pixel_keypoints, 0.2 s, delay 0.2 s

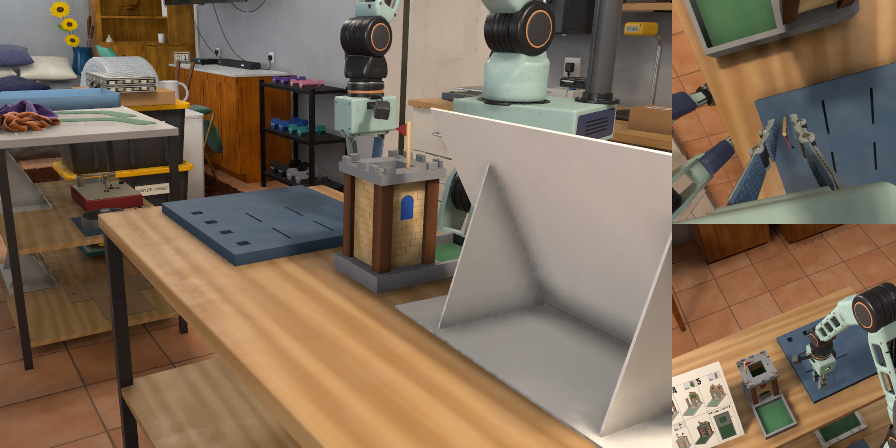R 52 -46 1194, 1 96 27, -85 15 -51, 22. Base. Camera 1183, 1 -96 -29

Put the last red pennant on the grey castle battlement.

R528365501537462501518467500 B500500500
